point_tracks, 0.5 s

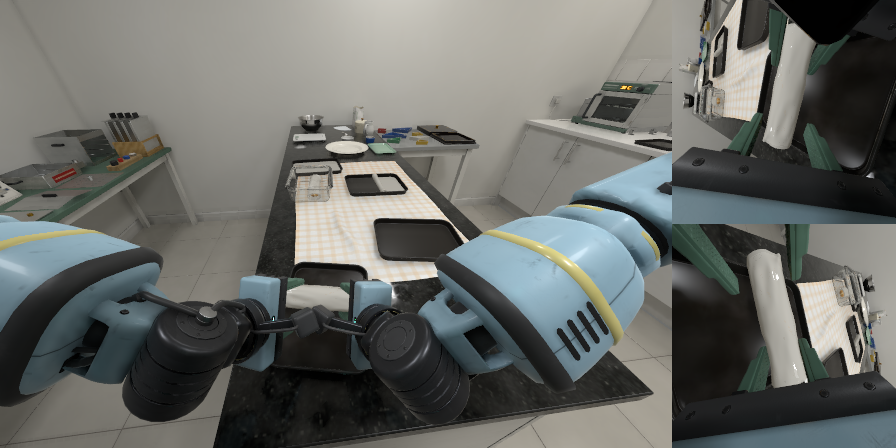R 19 143 417, -28 3 96, 6 -100 5, 40. L -73 139 400, 30 10 95, -7 99 -8, 58. Base. Head 0 35. Camera 412, 0 -82 -57
0: (374.6, 326.0, 0.302)
1: (344.5, 316.3, 0.416)
2: (346.3, 283.3, 0.419)
10: (249.4, 322.4, 0.287)
11: (292.3, 323.5, 0.397)
12: (295.8, 278.5, 0.404)
base: (0.000, 0.000, 0.000)
head: (0.002, 0.612)

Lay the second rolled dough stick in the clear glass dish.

0: (374.8, 326.2, 0.302)
1: (344.6, 315.7, 0.416)
2: (346.4, 284.1, 0.419)
10: (249.7, 284.5, 0.290)
11: (287.8, 319.4, 0.380)
12: (295.1, 271.1, 0.411)
